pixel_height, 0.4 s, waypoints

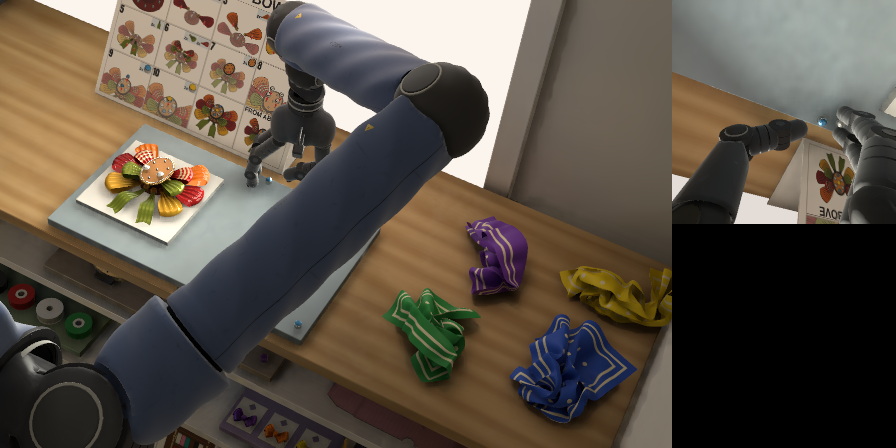R 45 1379 1389, -1 100 0, -99 -1 16, 41, tips 0 16 157, 15 80 177, -15 80 176. Camera 1416, 6 73 68, 100 -8 0

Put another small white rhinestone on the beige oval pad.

R297178040500500499492t500500500i500493504m500491506
